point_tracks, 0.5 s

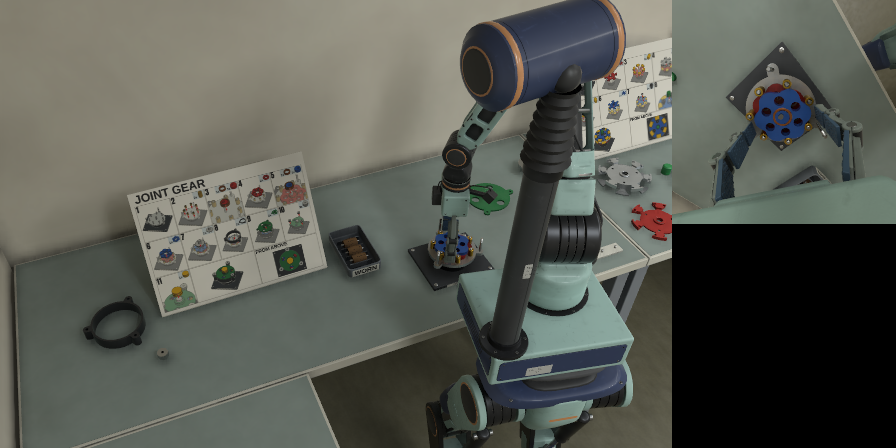R 278 42 1656, 2 74 68, -7 68 -73, 102. Base. Camera 1224, -2 -74 -67
0: (452.2, 203.4, 1.575)
1: (446.4, 223.4, 1.701)
2: (448.8, 257.7, 1.611)
base: (0.000, 0.000, 0.000)

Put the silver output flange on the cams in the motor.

0: (465.7, 182.1, 1.560)
1: (459.1, 204.3, 1.685)
2: (458.1, 236.6, 1.598)
